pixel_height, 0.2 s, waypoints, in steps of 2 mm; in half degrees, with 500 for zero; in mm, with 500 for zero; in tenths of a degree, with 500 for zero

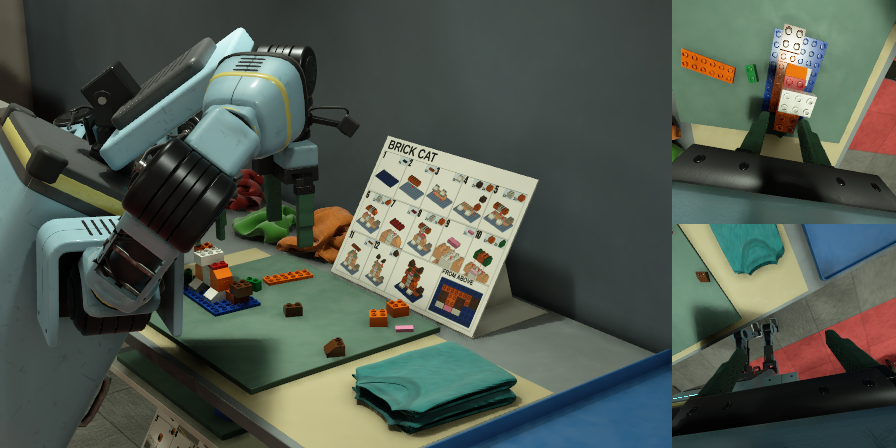R -70 474 1436, 0 100 0, 38 0 -92, 110. L -253 687 2022, 0 100 0, -84 0 -54, 41. Base. Camera 1613, 0 31 95, 100 1 0

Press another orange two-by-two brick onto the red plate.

R289223570 L234233467500499500503 B499500500
